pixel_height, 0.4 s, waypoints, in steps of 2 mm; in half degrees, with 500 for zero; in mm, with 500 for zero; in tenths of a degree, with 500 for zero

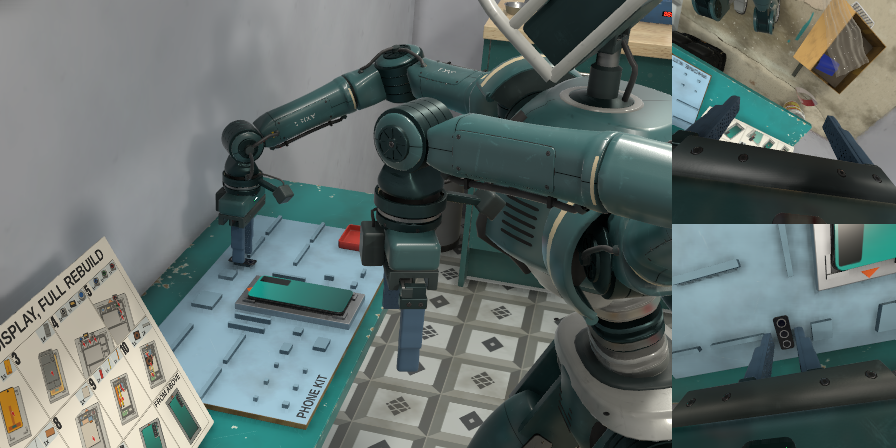R -134 808 1579, 0 100 0, -27 0 -96, 28. L 87 527 873, 0 100 0, 7 0 -100, 110. Base. Camera 1625, 2 43 90, 100 -4 0

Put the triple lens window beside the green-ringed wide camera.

R241254404500500499500 B500500500
